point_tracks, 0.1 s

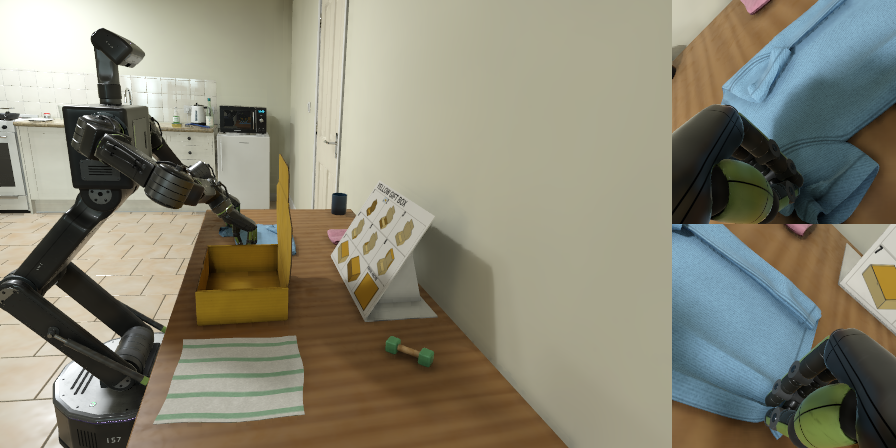R -303 80 1354, -5 96 29, 98 0 19, 0, tips 15 40 125, 22 53 126, 4 51 126, -12 47 122, -28 49 109. L -408 -1 1562, -5 95 29, -98 0 -18, 0, tips 14 -44 124, 21 -49 125, 4 -49 125, -13 -47 122, -27 -49 109. Base. Camera 511, 5 -95 -29
0: (243.3, 212.2, 1.319)
1: (240.7, 247.0, 1.352)
2: (246.8, 246.9, 1.356)
3: (0.015, 0.040, 0.125)
4: (0.022, 0.053, 0.126)
5: (0.004, 0.051, 0.126)
6: (-0.012, 0.047, 0.122)
7: (-0.028, 0.049, 0.109)
10: (227.8, 192.2, 1.527)
11: (225.9, 222.7, 1.560)
12: (231.3, 222.7, 1.564)
13: (0.014, -0.044, 0.124)
14: (0.021, -0.049, 0.125)
15: (0.004, -0.049, 0.125)
16: (-0.013, -0.047, 0.122)
17: (-0.027, -0.049, 0.109)
base: (0.000, 0.000, 0.000)

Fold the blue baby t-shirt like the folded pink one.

0: (244.3, 208.2, 1.315)
1: (241.6, 243.2, 1.348)
2: (247.8, 243.1, 1.351)
3: (0.016, 0.054, 0.120)
4: (0.021, 0.045, 0.123)
5: (0.004, 0.046, 0.124)
7: (-0.027, 0.049, 0.109)
10: (230.0, 185.4, 1.521)
11: (228.0, 216.2, 1.555)
12: (233.4, 216.2, 1.558)
13: (0.016, -0.054, 0.120)
14: (0.020, -0.041, 0.122)
15: (0.004, -0.046, 0.124)
16: (-0.013, -0.048, 0.121)
